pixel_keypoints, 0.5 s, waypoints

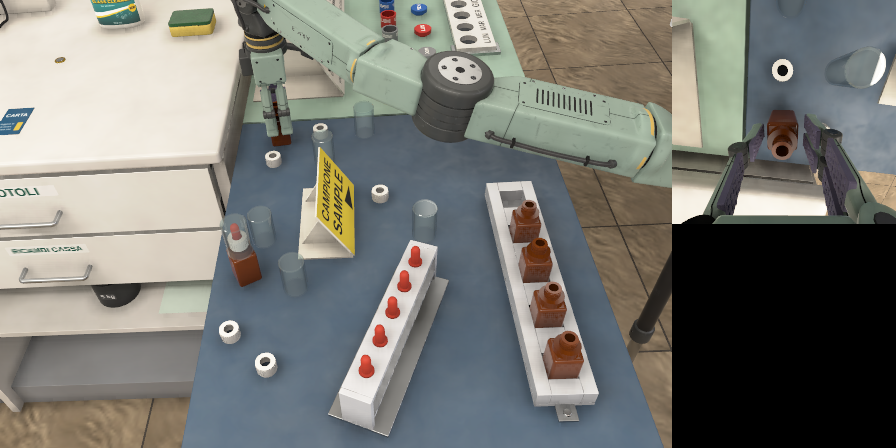R -105 -196 1128, 8 70 71, 12 70 -70, 50. Base. Camera 715, -8 -70 -71

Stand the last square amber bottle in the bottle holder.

R432251500441327493443349507 B500500500
